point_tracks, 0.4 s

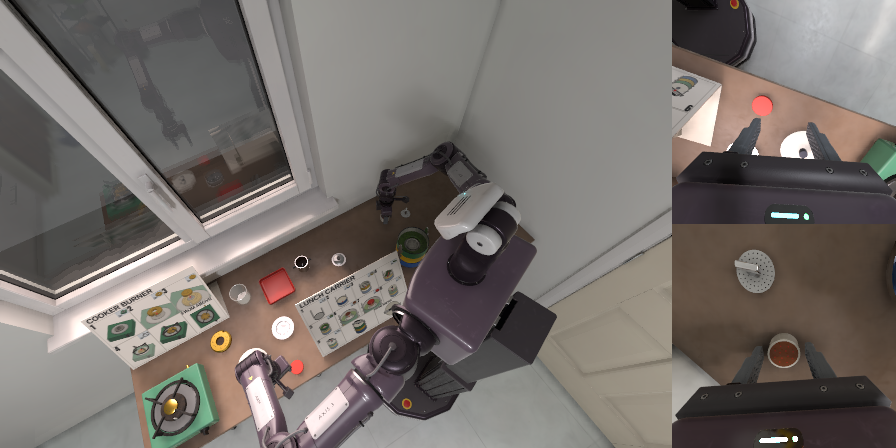R 239 -39 1536, 9 51 85, -1 86 -51, 59. L -194 533 1098, 9 51 85, -72 63 -30, 66. Base. Camera 2118, -8 -51 -85
0: (385.2, 201.0, 1.433)
1: (383.4, 208.3, 1.556)
2: (384.5, 222.0, 1.515)
10: (270.4, 372.2, 0.996)
11: (269.8, 385.5, 1.085)
12: (288.8, 366.5, 1.111)
base: (0.000, 0.000, 0.000)

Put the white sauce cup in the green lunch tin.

0: (385.2, 201.0, 1.434)
1: (383.5, 209.0, 1.555)
2: (384.5, 221.4, 1.518)
10: (270.4, 372.3, 0.995)
11: (269.8, 385.6, 1.085)
12: (288.8, 366.6, 1.111)
